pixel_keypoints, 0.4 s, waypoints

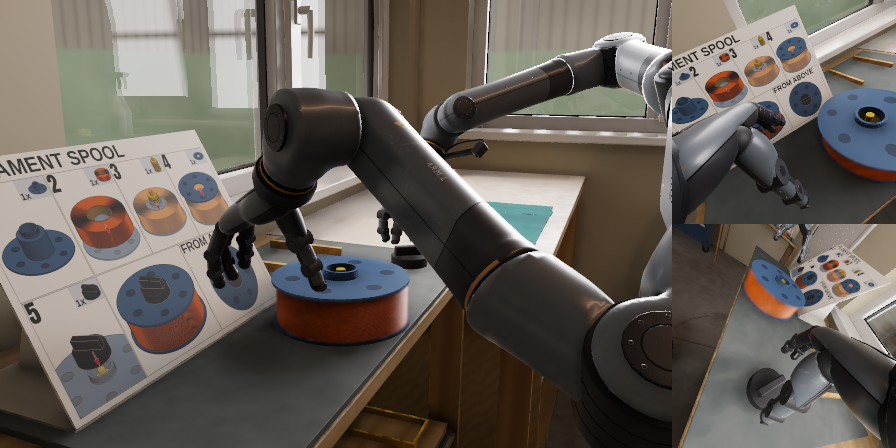R 138 13 1176, -2 97 23, -74 14 -65, 89, tips 17 -6 124, 28 99 125, 6 100 124, -13 40 66. L -72 57 748, 17 86 47, 84 12 -53, 96, tips 17 13 122, 29 -106 123, 6 -107 125, -18 -107 121. Camera 361, -1 -97 -23

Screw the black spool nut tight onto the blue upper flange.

R574450513588536513556552512t501501500i500500500r500499500 L415435500t500500500i500500500m500500499r500501500
